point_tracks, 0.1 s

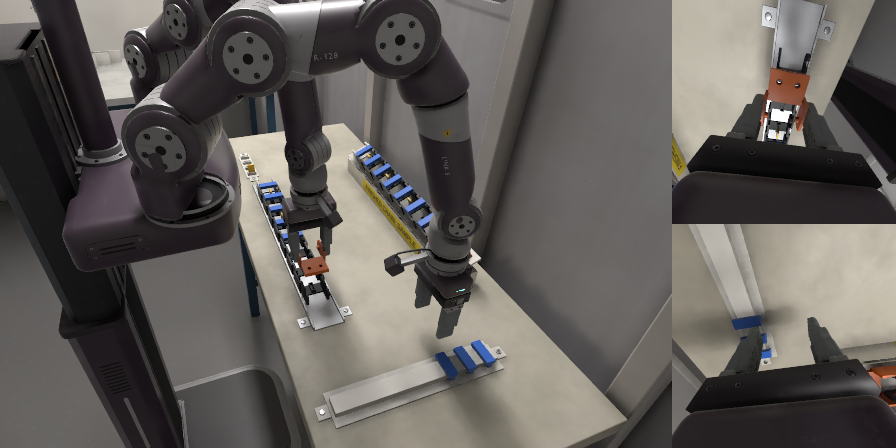R 173 163 767, -2 81 59, -36 -56 75, 64. L -52 54 880, -2 81 59, -94 19 -29, 55. Base. Camera 658, 2 -81 -59
0: (443.8, 263.8, 0.696)
1: (445.4, 331.9, 0.736)
2: (420.6, 298.2, 0.798)
10: (308.2, 200.3, 0.809)
11: (291.7, 253.5, 0.869)
12: (326.6, 245.7, 0.891)
base: (0.000, 0.000, 0.000)

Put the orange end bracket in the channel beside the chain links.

0: (443.8, 263.5, 0.696)
1: (445.4, 331.7, 0.736)
2: (420.5, 298.0, 0.799)
10: (307.9, 200.0, 0.809)
11: (293.8, 252.7, 0.870)
12: (324.2, 246.0, 0.889)
base: (-0.004, -0.040, 0.000)
